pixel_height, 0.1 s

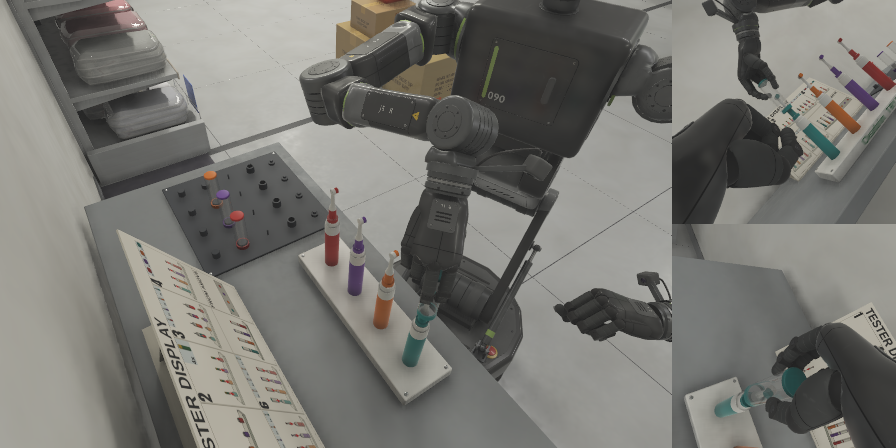R 151 494 361, 0 100 -2, -30 -2 -96, 22, tips 15 27 124, 24 64 125, 6 64 125, -10 43 56, -22 42 51. L 387 624 371, -79 61 -10, 62 77 -15, 0, tips 35 -65 102, 21 -42 64, 6 -40 64, -10 -38 59, -22 -37 55. Base. Camera 741, 1 72 70, 100 -2 0

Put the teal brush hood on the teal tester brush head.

R432287239501500500485t501511497i499495499m501494499r500499500l500500500 L558326117500500500500t500500499m500500500r500500500l500500500 B500500500
